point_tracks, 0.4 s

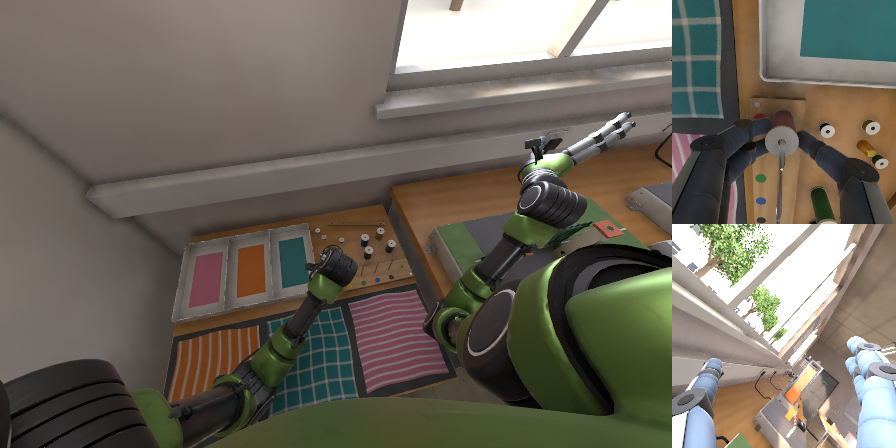R 550 -206 513, 69 -72 6, 22 13 -97, 126, tips 0 -75 146, 12 74 147, -12 74 147. L -8 176 766, 0 57 82, -18 -81 57, 22, tips 0 20 145, 12 -21 147, -12 -17 146. Base. Head -10 55. Camera 791, 0 -57 -82
0: (541.9, 170.0, 0.506)
1: (540.1, 140.5, 0.584)
2: (621.7, 123.5, 0.442)
3: (0.000, -0.075, 0.146)
4: (0.012, 0.074, 0.147)
5: (-0.012, 0.074, 0.147)
10: (332.5, 259.0, 0.667)
11: (331.7, 268.9, 0.777)
12: (333.7, 280.3, 0.754)
13: (0.000, 0.020, 0.145)
14: (0.012, -0.021, 0.147)
15: (-0.012, -0.017, 0.146)
base: (0.000, 0.000, 0.000)
head: (-0.174, 0.961)

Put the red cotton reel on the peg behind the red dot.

10: (332.7, 259.0, 0.668)
11: (331.7, 267.7, 0.780)
12: (334.2, 281.6, 0.752)
13: (0.000, 0.025, 0.145)
14: (0.012, -0.025, 0.147)
15: (-0.012, -0.023, 0.146)
